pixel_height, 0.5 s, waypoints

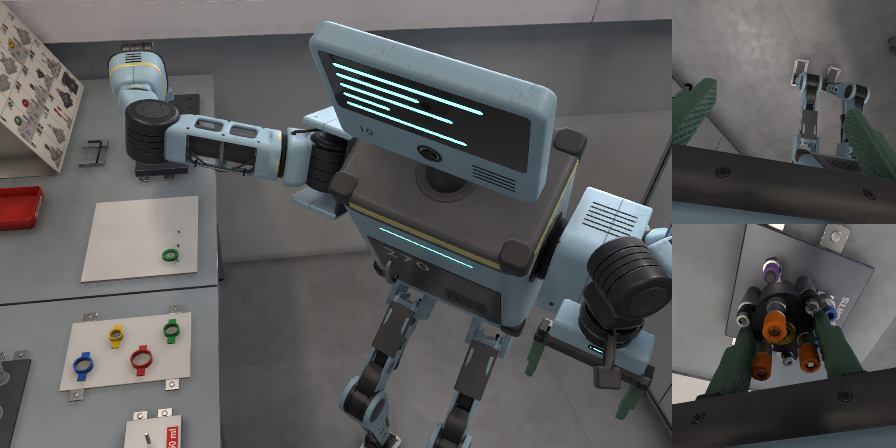R -412 874 1289, 1 100 0, 76 -1 65, 49. L 340 707 484, 0 100 0, -85 0 53, 110. Base. Camera 951, 2 66 75, 100 -3 0

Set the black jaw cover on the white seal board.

R154133086500500500490 L576385244 B500500500
